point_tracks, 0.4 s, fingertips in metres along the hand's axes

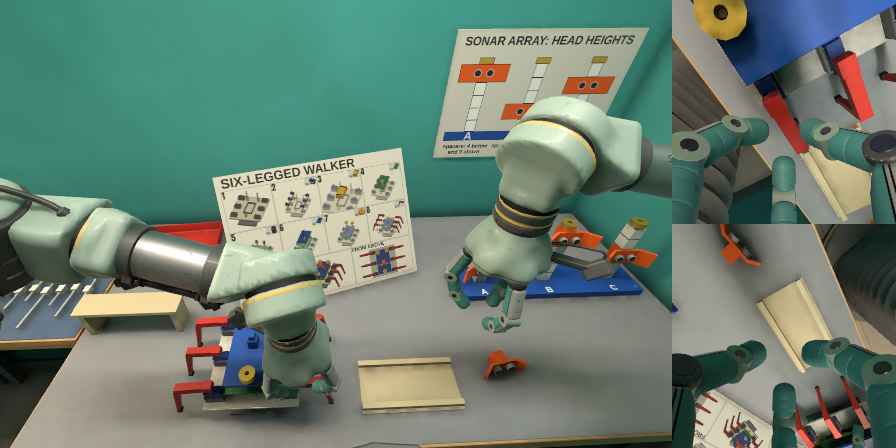R 205 115 463, 0 79 62, -84 33 -43, 31, tips 0 -23 147, 20 11 147, -20 12 147. L -47 233 499, 3 71 70, -9 -70 71, 26, tips 0 21 146, 18 -11 146, -18 -10 147. Base. Head -13 38. Camera 602, 0 -79 -62
0: (510.0, 240.2, 0.389)
1: (493.2, 297.2, 0.474)
2: (469.8, 313.2, 0.452)
3 thumb: (0.000, -0.023, 0.147)
4 index: (0.020, 0.011, 0.147)
5 middle: (-0.020, 0.012, 0.147)
10: (294.2, 340.7, 0.415)
11: (303.4, 362.5, 0.515)
12: (304.0, 393.9, 0.483)
13 thumb: (0.000, 0.021, 0.146)
14 index: (0.018, -0.011, 0.146)
15 middle: (-0.018, -0.010, 0.147)
base: (0.000, 0.000, 0.000)
head: (-0.231, 0.663)

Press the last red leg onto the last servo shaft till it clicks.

0: (509.8, 240.1, 0.390)
1: (493.0, 297.1, 0.475)
2: (469.7, 313.0, 0.453)
3 thumb: (0.000, -0.023, 0.146)
4 index: (0.020, 0.011, 0.146)
10: (291.7, 337.3, 0.418)
11: (299.3, 364.9, 0.513)
12: (302.0, 389.2, 0.487)
13 thumb: (0.000, 0.016, 0.146)
14 index: (0.014, -0.009, 0.146)
15 middle: (-0.014, -0.007, 0.147)
head: (-0.233, 0.663)
